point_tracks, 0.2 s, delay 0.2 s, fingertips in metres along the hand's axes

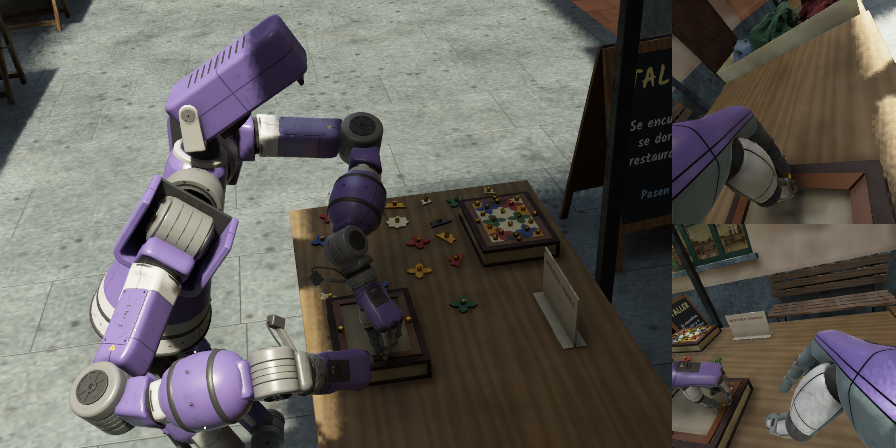R 21 242 1393, 4 24 97, 100 -9 -2, 15, tips 15 26 124, 15 68 125, 6 44 74, -10 40 66. L 91 254 1642, 11 87 48, -59 -33 74, 0, tips 16 -37 124, 16 -59 126, 7 -45 63, -10 -43 56. Base. Camera 1135, -9 -85 -51
0: (345.3, 360.6, 1.276)
1: (337.3, 366.8, 1.393)
2: (357.8, 365.1, 1.392)
3 thumb: (0.015, 0.026, 0.124)
4 index: (0.015, 0.068, 0.125)
5 middle: (0.006, 0.044, 0.074)
6 ring: (-0.010, 0.040, 0.066)
10: (375.2, 300.6, 1.584)
11: (377.4, 347.8, 1.650)
12: (383.8, 352.3, 1.635)
13 thumb: (0.016, -0.037, 0.124)
14 index: (0.016, -0.059, 0.126)
15 middle: (0.007, -0.045, 0.063)
16 ring: (-0.010, -0.043, 0.056)
base: (0.000, 0.000, 0.000)

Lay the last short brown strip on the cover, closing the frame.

0: (345.3, 360.6, 1.277)
1: (337.4, 366.8, 1.393)
2: (357.7, 365.1, 1.393)
6 ring: (-0.010, 0.040, 0.065)
10: (375.4, 301.9, 1.587)
11: (377.6, 349.0, 1.652)
12: (383.9, 353.5, 1.637)
13 thumb: (0.017, -0.046, 0.122)
14 index: (0.017, -0.050, 0.123)
16 ring: (-0.010, -0.042, 0.056)
